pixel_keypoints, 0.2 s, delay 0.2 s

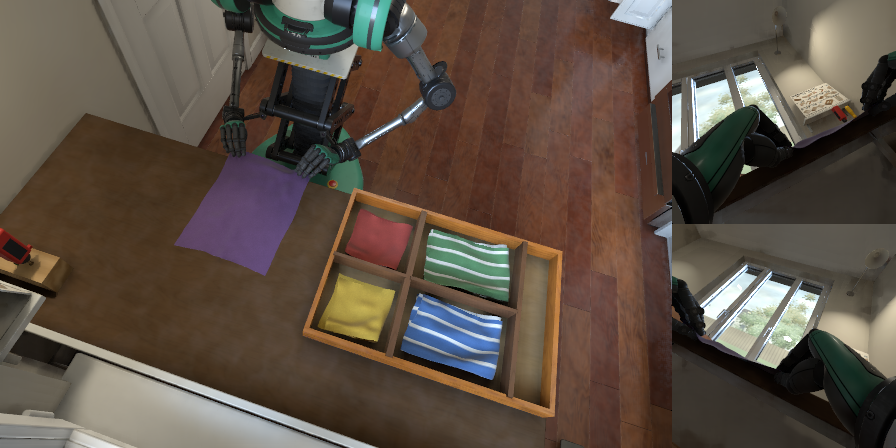R -288 -221 1261, 20 95 -23, 11 -25 -96, 0, tips 14 37 125, 17 49 125, 3 50 126, -13 47 121, -28 49 109. L -113 -166 1248, -73 66 -15, 10 32 94, 0, tips 13 -40 125, 17 -51 125, 3 -48 126, -13 -48 122, -28 -49 109. Base. Camera 1764, 7 -47 -88

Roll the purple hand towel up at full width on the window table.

R402339501408392500407388500t504525490i502487495m502491496r500500500l500500500 L491379501464418500463414500t505475490i502514494m501508496r500500500l500499500 B467500500
